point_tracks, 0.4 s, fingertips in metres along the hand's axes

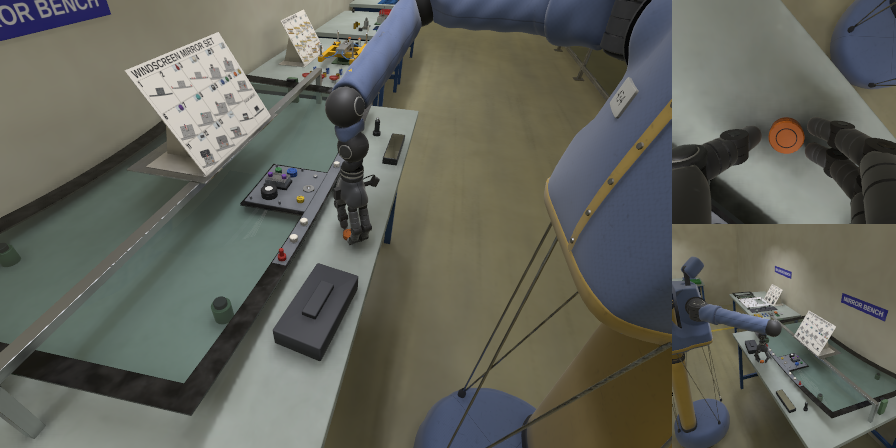R 40 16 1051, -1 78 63, 44 57 -70, 48, tips 0 -36 177, 15 34 178, -15 35 178. Base. Camera 701, 0 -78 -63
0: (350.2, 194.2, 0.976)
1: (343.4, 221.9, 1.075)
2: (354.5, 235.7, 1.027)
3 thumb: (0.000, -0.036, 0.177)
4 index: (0.015, 0.034, 0.178)
5 middle: (-0.015, 0.035, 0.178)
base: (0.000, 0.000, 0.000)

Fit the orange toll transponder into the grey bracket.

0: (349.9, 194.3, 0.976)
1: (344.1, 223.1, 1.072)
2: (353.3, 234.6, 1.032)
3 thumb: (0.000, -0.030, 0.177)
4 index: (0.015, 0.029, 0.178)
5 middle: (-0.015, 0.029, 0.178)
